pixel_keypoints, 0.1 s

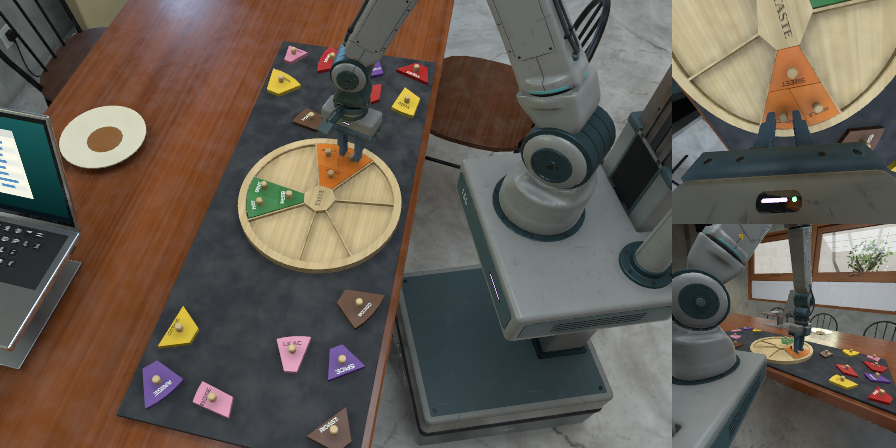R 31 -150 1169, 1 57 82, -88 -39 27, 24. Base. Camera 1661, -1 -57 -82

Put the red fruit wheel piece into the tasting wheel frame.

R519314495527383495509372496 B500500500
